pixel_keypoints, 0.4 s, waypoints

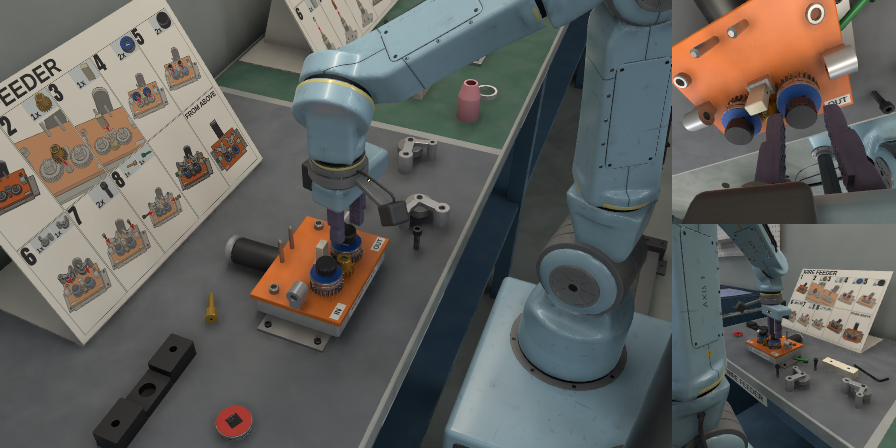R 5 8 908, 2 75 66, 59 -54 60, 31. Camera 698, -3 -75 -66

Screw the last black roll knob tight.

R511392498516531494509491502
